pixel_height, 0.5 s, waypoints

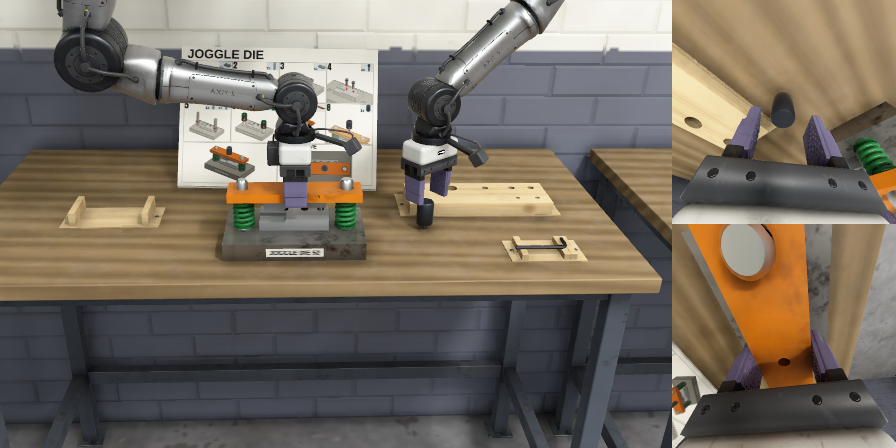R -63 536 1208, 0 100 0, 5 0 -100, 56. L 178 559 1273, 0 100 0, -77 0 -64, 54. Base. Camera 636, 1 44 90, 100 -2 0

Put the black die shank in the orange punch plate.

R295192100500500500512 L426191077 B500500500
